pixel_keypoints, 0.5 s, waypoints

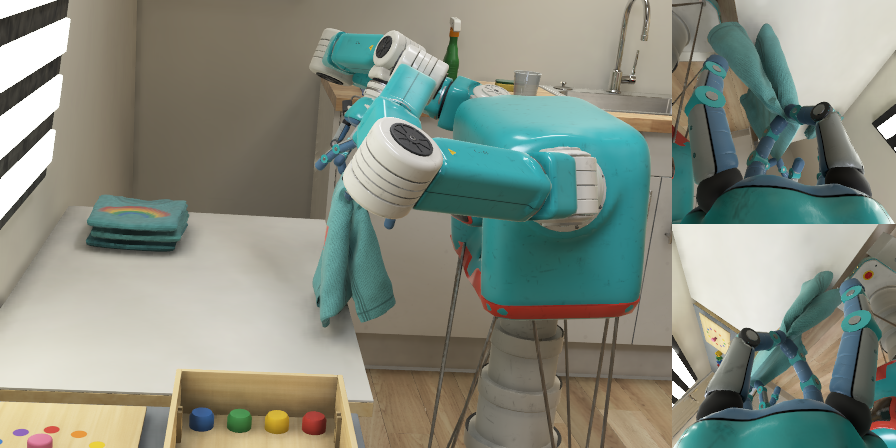R 19 -90 1639, -42 91 -1, 89 41 -21, 0, tips 0 -6 120, 75 0 122, 0 4 118, -85 0 118. L 29 -47 1495, -42 78 46, -59 15 -79, 0, tips 0 10 121, 75 0 122, 0 -3 117, -76 0 122. Base. Camera 1343, 8 -96 -28

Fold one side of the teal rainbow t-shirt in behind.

R517350501486444504496451504t500522482i500500500m500474475r500500499 L526385506493485505500482504t500476481i500500500m500526476r499500500 B500500500
